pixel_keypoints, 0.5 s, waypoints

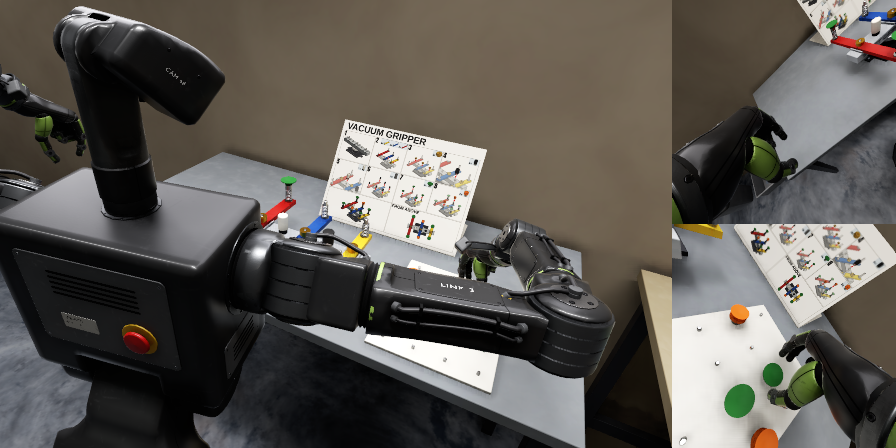R 308 138 957, -6 84 53, -7 -53 84, 54, tips 15 12 125, 24 81 125, 6 82 125, -10 40 66, -22 39 59. L -590 -154 918, -6 85 53, -56 41 -72, 20, tips 15 -22 124, 15 -71 125, 7 -44 74, -10 -40 66, -21 -39 60. Base. Camera 660, 6 -85 -53

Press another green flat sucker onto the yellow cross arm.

R644537514637618510625583515t500501500i500499500m500499500r500500500l500501500 L216312500225397503240391497t499500500i500500500m500500500r500500500l500500500 B500500500
